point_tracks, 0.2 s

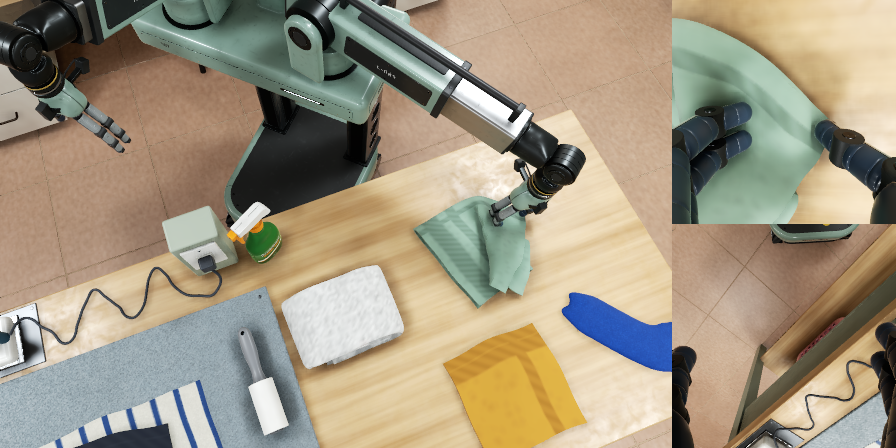R -489 -189 1006, 2 34 94, 91 38 -16, 126, tips 0 -75 146, 12 74 147, -12 74 147. L 406 -21 1173, -8 37 93, 96 -21 16, 45, tips 0 31 145, 12 -31 146, -12 -32 146. Camera 2008, -2 -34 -94
0: (56.1, 92.9, 0.893)
1: (58.5, 115.1, 1.018)
2: (119.8, 141.0, 0.995)
3: (0.000, -0.075, 0.146)
4: (0.012, 0.074, 0.147)
5: (-0.012, 0.074, 0.147)
10: (533.4, 192.0, 1.061)
11: (523.4, 211.0, 1.178)
12: (497.7, 216.8, 1.167)
13: (0.000, 0.031, 0.145)
14: (0.012, -0.031, 0.146)
15: (-0.012, -0.032, 0.146)

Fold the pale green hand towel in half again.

0: (56.1, 93.0, 0.893)
1: (58.5, 115.2, 1.018)
2: (119.9, 141.1, 0.994)
10: (531.8, 193.5, 1.066)
11: (512.6, 214.1, 1.179)
12: (503.2, 216.2, 1.175)
13: (0.000, 0.004, 0.136)
14: (0.012, -0.010, 0.141)
15: (-0.012, -0.010, 0.141)
